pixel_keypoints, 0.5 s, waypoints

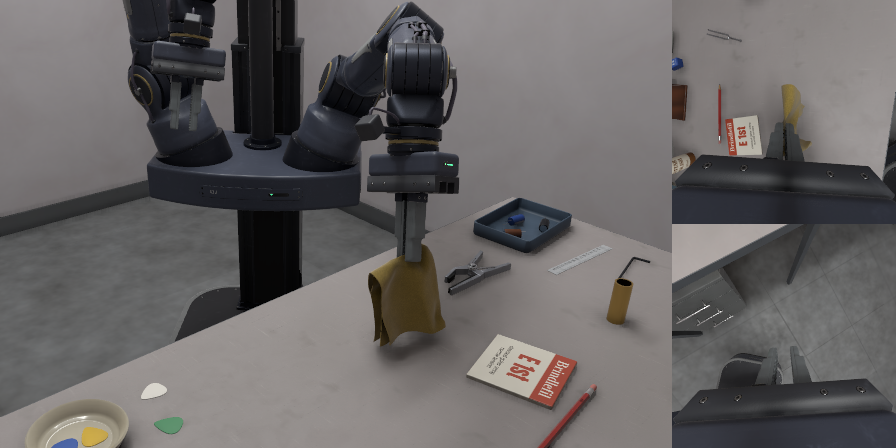R -245 -163 1115, -10 99 11, -94 -6 -33, 18. L 91 34 858, -4 100 2, -68 -4 74, 3. Camera 1278, 3 -91 -42

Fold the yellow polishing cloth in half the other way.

R354236500 L538418559540555543549553547
